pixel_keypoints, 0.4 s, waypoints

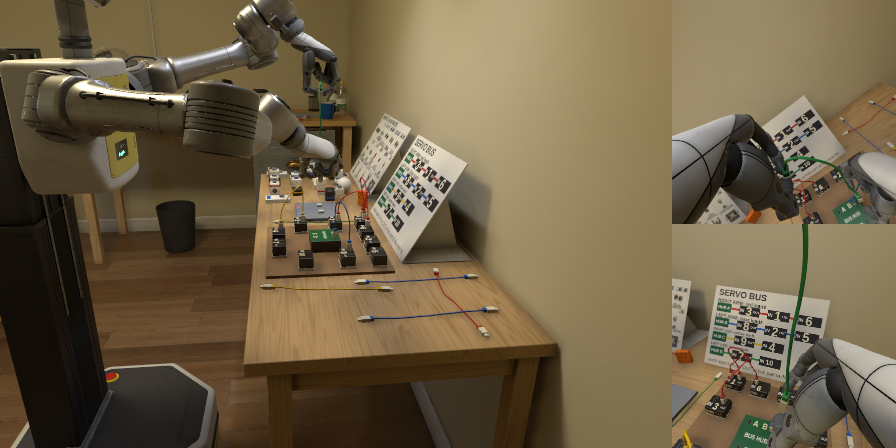R -40 -119 1193, -4 64 77, 100 -3 7, 16, tips 16 28 122, 18 73 124, 7 47 80, -11 44 71. L -40 -323 1177, -1 94 35, -99 3 -12, 0, tips 18 -40 122, 20 -63 123, 7 -48 68, -11 -46 60. Base. Camera 1285, 1 -94 -35

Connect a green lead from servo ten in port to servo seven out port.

R483373498478429499489429497t500501500i500500500m500500500r500500500 L483229500t503475488i505524484m500501501r500500500 B500500500
